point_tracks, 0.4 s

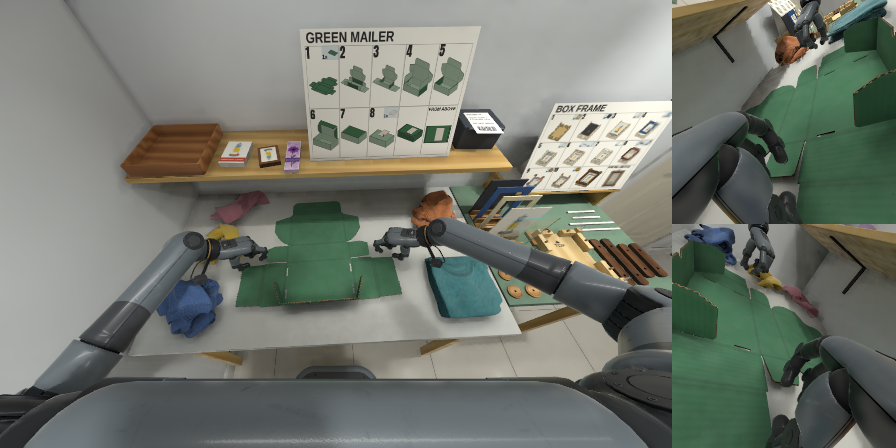R 173 100 762, -21 59 78, -88 -46 11, 17, tips 17 23 108, 26 70 109, 6 44 75, -13 40 66. L -268 126 744, 21 56 80, -80 56 -19, 18, tips 17 -23 108, 26 -69 109, 6 -44 75, -13 -40 67. Base. Head 0 53. Camera 715, 0 -60 -80
0: (401.7, 232.7, 0.669)
1: (390.9, 254.9, 0.760)
2: (381.0, 249.7, 0.764)
3: (0.017, 0.023, 0.108)
4: (0.026, 0.070, 0.109)
5: (0.006, 0.044, 0.075)
6: (-0.013, 0.040, 0.066)
10: (233.8, 243.0, 0.648)
11: (249.5, 264.2, 0.741)
12: (259.4, 257.5, 0.748)
13: (0.017, -0.023, 0.108)
14: (0.026, -0.069, 0.109)
15: (0.006, -0.044, 0.075)
16: (-0.013, -0.040, 0.067)
base: (0.000, 0.000, 0.000)
head: (0.000, 0.926)

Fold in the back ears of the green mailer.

0: (382.3, 224.1, 0.719)
1: (370.5, 245.9, 0.808)
2: (361.6, 240.5, 0.809)
5: (0.006, 0.044, 0.074)
10: (246.4, 234.0, 0.705)
11: (263.6, 254.1, 0.796)
12: (272.1, 247.4, 0.800)
13: (0.017, -0.022, 0.108)
14: (0.026, -0.070, 0.109)
15: (0.006, -0.044, 0.074)
16: (-0.013, -0.040, 0.066)
